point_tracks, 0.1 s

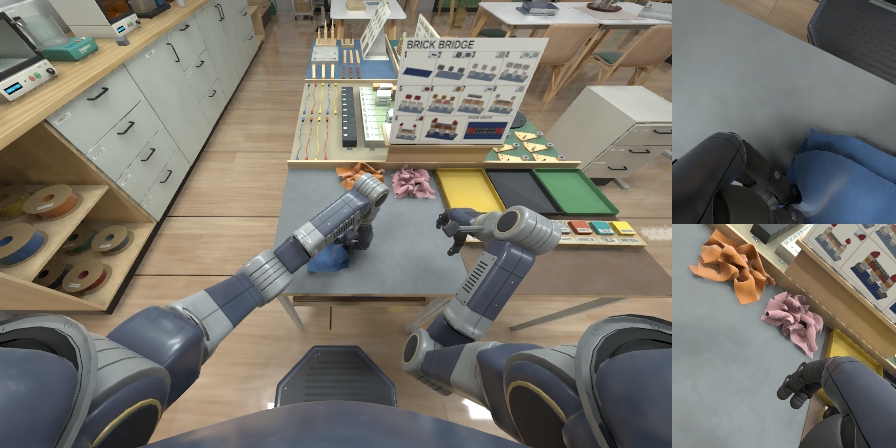R 303 38 612, 0 58 82, 0 -82 58, 70, tips 15 4 124, 24 89 125, 6 89 125, -10 40 66, -21 39 60. L 22 59 708, -62 24 75, -67 -65 -35, 0, tips 17 -41 125, 26 -51 126, 5 -48 125, -10 -43 56, -22 -42 51. Base. Head 0 54. Camera 645, 0 -58 -81
0: (467.1, 209.3, 0.514)
1: (450.7, 251.5, 0.586)
2: (441.2, 223.5, 0.638)
3: (0.015, 0.004, 0.124)
4: (0.024, 0.089, 0.125)
5: (0.006, 0.089, 0.125)
6: (-0.010, 0.040, 0.066)
7: (-0.021, 0.039, 0.060)
10: (370.0, 234.0, 0.619)
11: (339.9, 239.8, 0.705)
12: (344.1, 243.7, 0.712)
13: (0.017, -0.041, 0.125)
14: (0.026, -0.051, 0.126)
15: (0.005, -0.048, 0.125)
16: (-0.010, -0.043, 0.056)
17: (-0.022, -0.042, 0.051)
base: (0.000, 0.000, 0.000)
head: (0.001, 0.949)

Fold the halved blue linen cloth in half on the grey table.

4: (0.024, 0.090, 0.125)
10: (369.1, 232.3, 0.616)
11: (339.8, 239.4, 0.704)
12: (343.8, 243.9, 0.709)
13: (0.019, -0.072, 0.110)
14: (0.019, -0.034, 0.119)
15: (0.005, -0.036, 0.118)
16: (-0.011, -0.043, 0.056)
17: (-0.021, -0.041, 0.051)
